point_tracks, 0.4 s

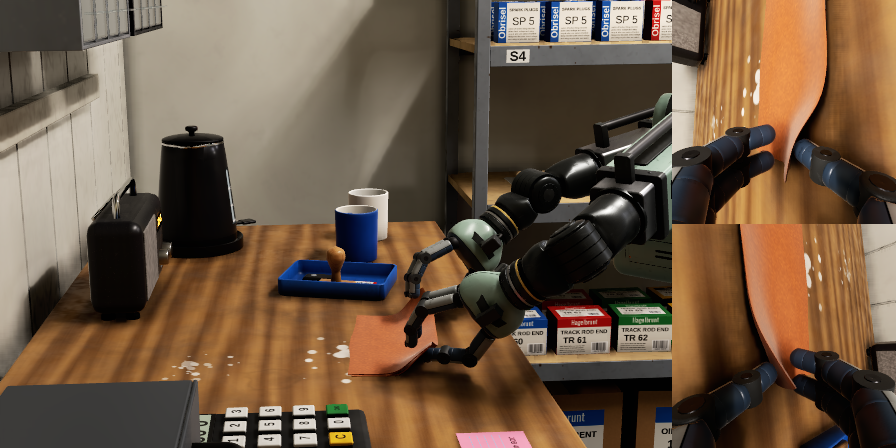R 128 109 1518, -74 65 -16, -64 -76 -13, 10, tips 0 -14 145, 12 13 146, -12 13 146. L 115 156 1314, -70 50 51, 64 76 13, 14, tips 0 16 144, 12 -15 146, -12 -15 145. Camera 1365, -1 -97 -22
0: (477.7, 242.9, 1.537)
1: (426.6, 302.8, 1.520)
2: (414.1, 287.9, 1.516)
3: (0.000, -0.014, 0.145)
4: (0.012, 0.013, 0.146)
5: (-0.012, 0.013, 0.146)
10: (495.4, 299.8, 1.254)
11: (431.8, 352.4, 1.317)
12: (415.3, 333.1, 1.312)
13: (0.000, 0.016, 0.144)
14: (0.012, -0.015, 0.146)
15: (-0.012, -0.015, 0.145)

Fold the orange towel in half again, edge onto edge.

0: (477.8, 242.8, 1.537)
1: (430.5, 307.1, 1.522)
2: (410.4, 283.3, 1.515)
3: (0.000, -0.023, 0.146)
4: (0.012, 0.022, 0.147)
5: (-0.012, 0.022, 0.146)
10: (495.6, 299.6, 1.254)
11: (435.3, 356.1, 1.318)
12: (412.1, 328.9, 1.311)
13: (0.000, 0.023, 0.146)
14: (0.012, -0.022, 0.147)
15: (-0.012, -0.022, 0.147)
